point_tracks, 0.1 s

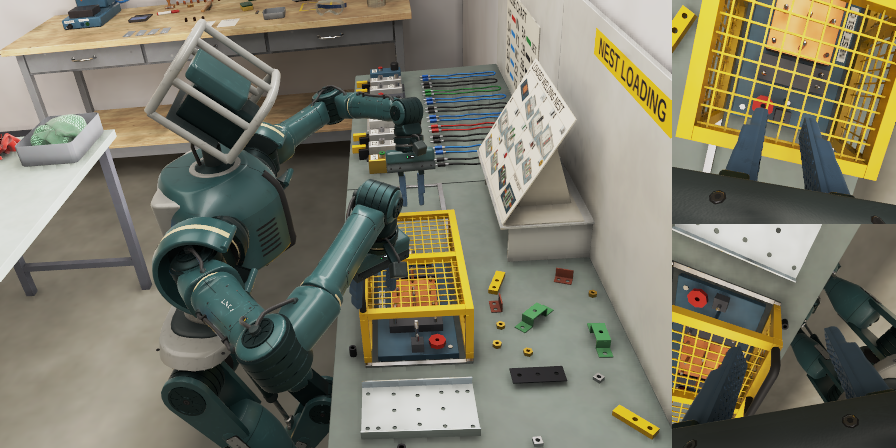R 68 122 1176, 0 76 66, -82 37 -43, 66. L 182 -56 1548, 10 97 23, -99 8 7, 28. Base. Camera 986, -11 -84 -52
0: (375.6, 241.5, 1.098)
1: (391.9, 280.9, 1.194)
2: (353.7, 300.9, 1.158)
10: (408.3, 148.8, 1.520)
11: (401.9, 200.2, 1.549)
12: (422.1, 198.5, 1.546)
base: (0.000, 0.000, 0.000)

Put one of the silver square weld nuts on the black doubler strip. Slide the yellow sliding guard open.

0: (372.3, 240.0, 1.111)
1: (389.3, 278.7, 1.207)
2: (350.7, 295.8, 1.178)
10: (393.6, 144.1, 1.547)
11: (387.4, 194.5, 1.579)
12: (407.2, 192.7, 1.577)
